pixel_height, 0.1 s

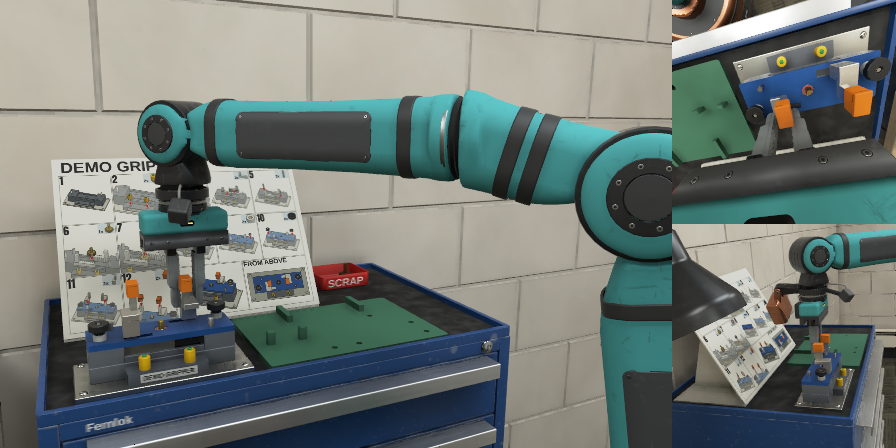R -205 240 763, 0 100 0, -90 0 -43, 19. Camera 323, 0 18 98, 100 -1 0

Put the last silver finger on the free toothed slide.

R186296082500500500514
